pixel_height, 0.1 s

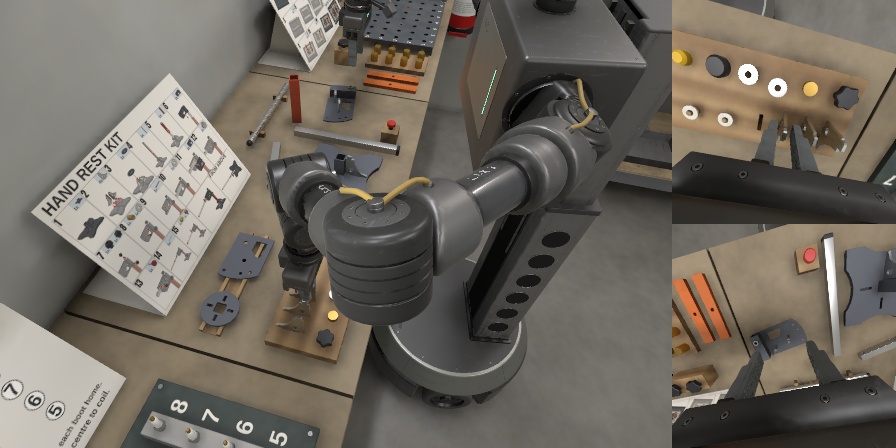R 58 582 1069, 0 100 0, -28 -1 -96, 60. L -47 710 430, 0 100 0, -27 0 -96, 19. Base. Camera 771, 1 77 64, 100 -1 0

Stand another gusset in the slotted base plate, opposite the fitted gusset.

R355054190 L307288061500499500481
